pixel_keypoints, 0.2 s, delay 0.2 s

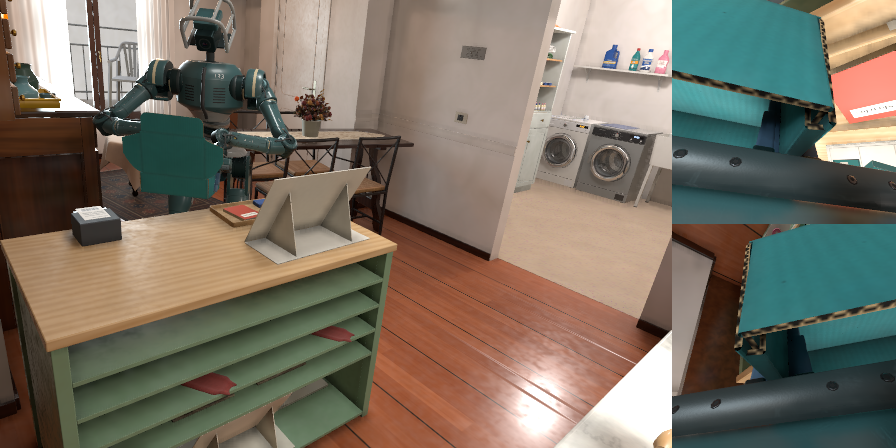R -721 -165 1828, -11 99 -14, 99 11 2, 9. L -477 -137 1831, -11 99 -13, 99 11 2, 9. Base. Camera 663, 10 -93 -36

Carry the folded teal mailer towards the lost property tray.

R319391500311435500317436500 L381401500380446500374445500 B568437577
